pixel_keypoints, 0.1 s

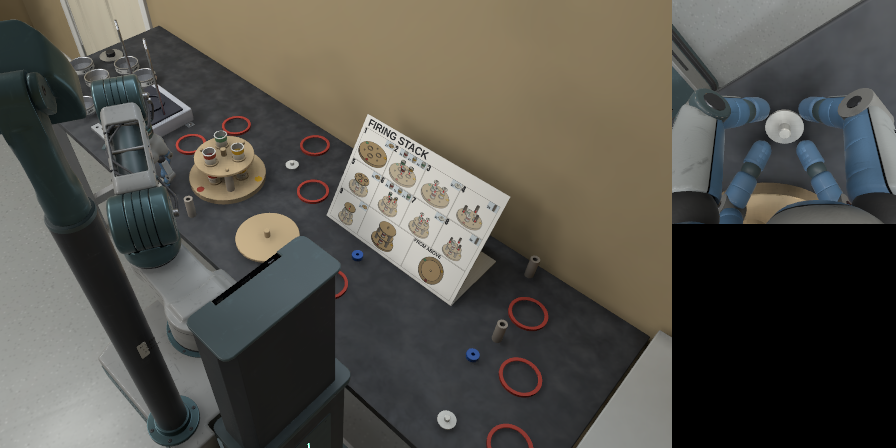R -513 -127 1632, 0 67 74, 50 -64 58, 45, tips 0 -32 158, 32 0 158, 0 32 157, -32 0 157. Base. Camera 1907, 0 -67 -74

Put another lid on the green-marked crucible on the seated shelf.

R311384500314441501327423498t500507500i493500500m500494500r505500500 B500500500
